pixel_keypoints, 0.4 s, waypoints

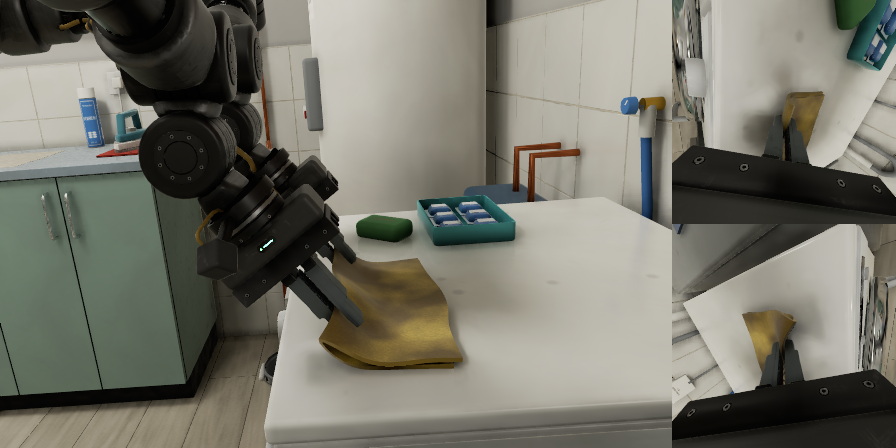R 9 89 519, 65 73 22, -76 62 18, 5. L 8 42 683, 65 73 22, 76 -62 -17, 5. Camera 266, -7 -96 -28

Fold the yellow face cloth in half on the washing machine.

R423501500532610494486665506 L442442500524526496488570504
